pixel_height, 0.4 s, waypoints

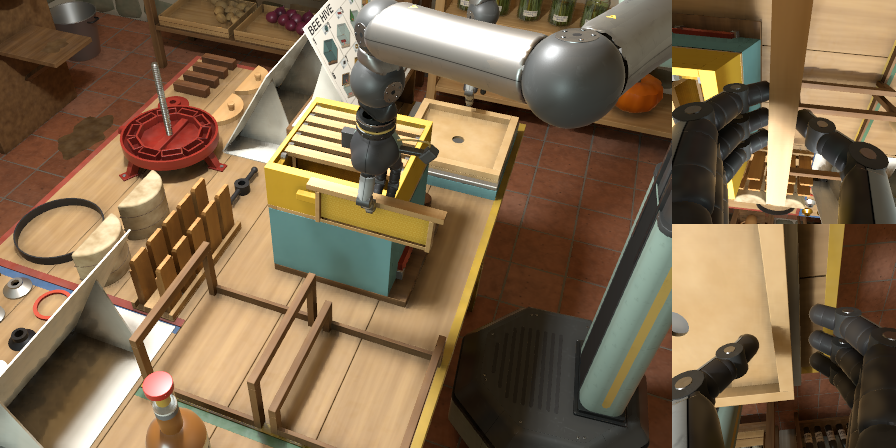R 358 968 1514, 3 100 5, 37 -6 93, 41, tips 0 -30 145, 23 29 146, 0 29 147, -23 29 147. L 59 725 821, 1 100 6, -37 6 -93, 16, tips 0 17 144, 23 -17 146, 0 -17 146, -23 -17 146. Base. Camera 1084, 0 69 72, 100 1 0

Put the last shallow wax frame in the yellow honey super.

R471093115500500500501t500500500i500500500m500500500r500500500 L349147392500500499485t500481491i500512496m500512496r500512495 B500500500
